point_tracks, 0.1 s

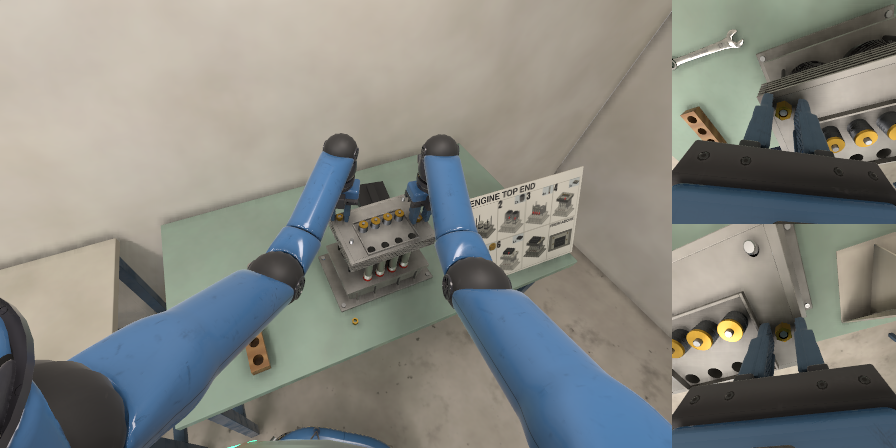R 228 -20 875, 0 62 79, 97 -19 14, 27. L 11 -24 880, 0 62 79, 99 10 -8, 27. Base. Camera 924, 0 -62 -79
0: (428.2, 184.5, 0.780)
1: (410.2, 217.2, 0.871)
2: (426.2, 214.1, 0.878)
10: (339.3, 183.1, 0.786)
11: (347.5, 215.0, 0.878)
12: (330.5, 213.4, 0.882)
base: (0.000, 0.000, 0.000)

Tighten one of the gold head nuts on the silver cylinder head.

0: (427.9, 183.9, 0.779)
1: (410.6, 218.0, 0.868)
2: (425.1, 212.4, 0.880)
10: (339.4, 183.2, 0.785)
11: (347.5, 213.8, 0.880)
12: (330.5, 214.8, 0.878)
